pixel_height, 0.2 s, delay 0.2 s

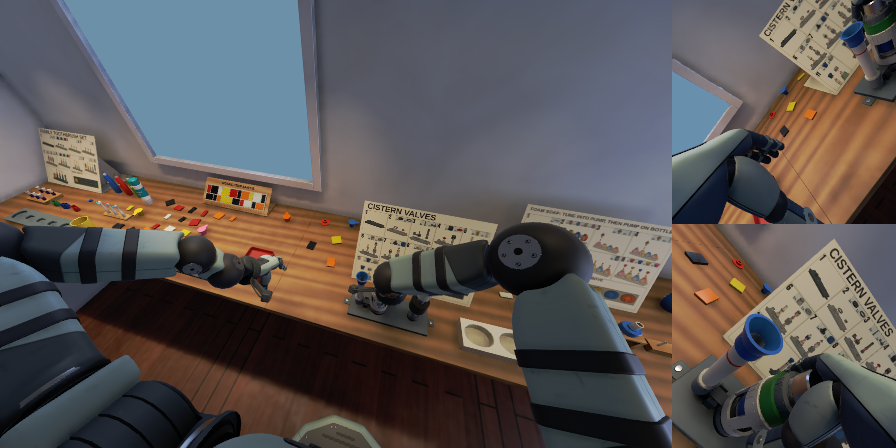R 141 626 351, -1 100 -1, 34 1 94, 68, tips 13 0 104, 17 81 105, 3 81 105, -11 77 102. L -175 559 344, 0 100 0, -36 0 -93, 81, tips 13 10 103, 18 -89 104, 3 -89 105, -11 -90 102. Base. Head 16 44. Camera 751, 0 70 72, 100 0 0

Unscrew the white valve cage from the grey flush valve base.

R381290125500589499490t500507500i500494500m500494500r500495500 L273280191 B500500500
